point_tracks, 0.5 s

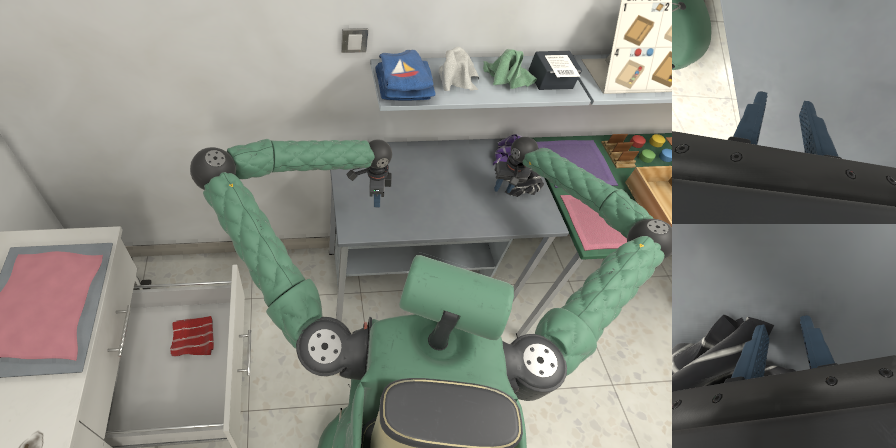R 629 -134 1862, -8 58 81, -99 -10 -3, 36. L 140 -85 1671, 6 62 79, 9 -79 61, 37. Base. Camera 2120, 3 -61 -79
0: (513.8, 165.9, 1.765)
1: (509.3, 188.2, 1.863)
2: (494.6, 186.7, 1.861)
10: (376.6, 173.1, 1.577)
11: (376.6, 191.5, 1.689)
12: (376.0, 204.3, 1.654)
base: (0.000, 0.000, 0.000)

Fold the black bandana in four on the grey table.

0: (509.6, 166.4, 1.764)
1: (505.2, 188.6, 1.862)
2: (490.5, 187.1, 1.860)
10: (376.5, 173.1, 1.577)
11: (376.6, 191.4, 1.689)
12: (375.9, 204.2, 1.654)
